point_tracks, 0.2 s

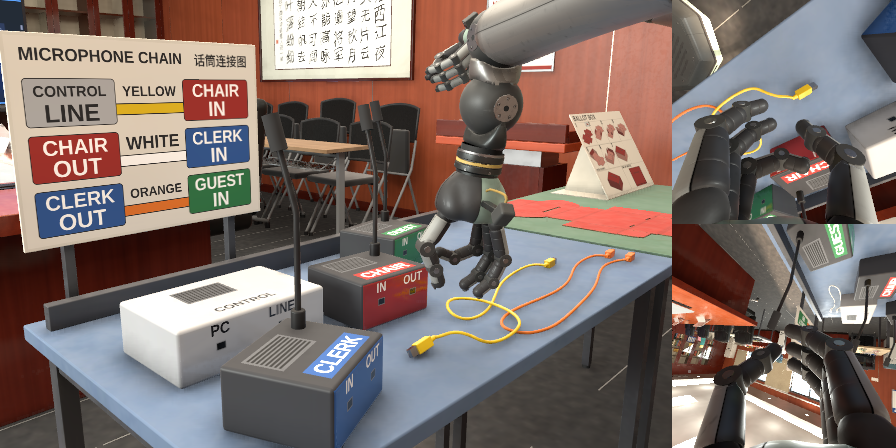R 204 -304 1228, -79 61 4, 31 45 -84, 4, tips 0 -12 145, 23 10 147, 0 10 147, -23 10 147. L 161 73 812, -14 95 28, -98 -8 -19, 21, tips 0 23 145, 23 -27 147, 0 -16 147, -23 20 112. Base. Camera 1135, 0 -97 -22
0: (481.6, 37.9, 1.224)
1: (432.1, 73.0, 1.238)
2: (437.4, 75.8, 1.218)
3: (0.000, -0.012, 0.145)
4: (0.023, 0.010, 0.147)
5: (0.000, 0.010, 0.147)
6: (-0.023, 0.010, 0.147)
10: (471.7, 191.3, 0.778)
11: (439.6, 275.7, 0.808)
12: (468.3, 277.7, 0.816)
13: (0.000, 0.023, 0.145)
14: (0.023, -0.027, 0.147)
15: (0.000, -0.016, 0.147)
16: (-0.023, 0.020, 0.112)
base: (0.000, 0.000, 0.000)

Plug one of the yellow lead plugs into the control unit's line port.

0: (481.6, 38.1, 1.224)
1: (432.2, 73.2, 1.238)
2: (437.5, 76.0, 1.218)
10: (470.8, 193.3, 0.775)
11: (439.3, 278.7, 0.803)
12: (466.2, 278.8, 0.817)
14: (0.023, -0.026, 0.147)
